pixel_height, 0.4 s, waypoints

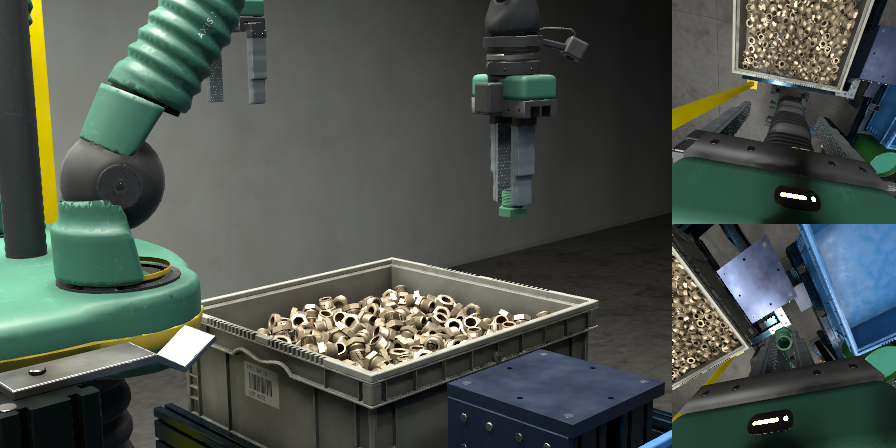R 212 174 1129, 0 100 1, 41 1 -91, 26. L -157 60 1453, 0 100 0, 62 0 -79, 110. Camera 661, 0 18 98, 100 3 0

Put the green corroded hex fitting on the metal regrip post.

R513173530499534501474 L235094602500500500500
